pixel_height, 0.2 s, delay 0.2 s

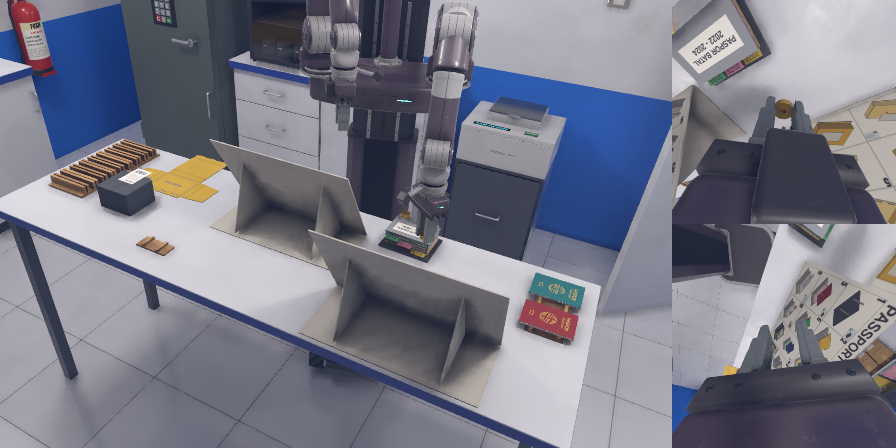R 36 593 1364, 0 100 0, 14 0 -99, 36. L 250 782 1123, 0 100 -1, 39 -1 -92, 26. Base. Camera 915, 2 56 83, 100 -3 0

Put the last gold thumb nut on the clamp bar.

R341121322500500500500 L420213169501503500474
